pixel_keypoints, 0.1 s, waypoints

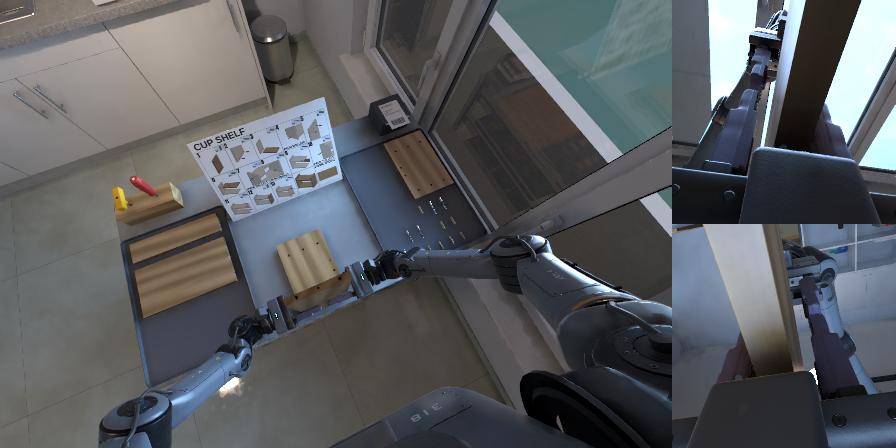R -22 202 833, -92 39 -11, 40 87 -30, 42. L -63 218 825, 92 -39 11, -40 -87 30, 42. Base. Camera 960, 0 -33 -94

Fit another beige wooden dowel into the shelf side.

R533574501491585502500615502 L433641497468600497476631498 B501500500
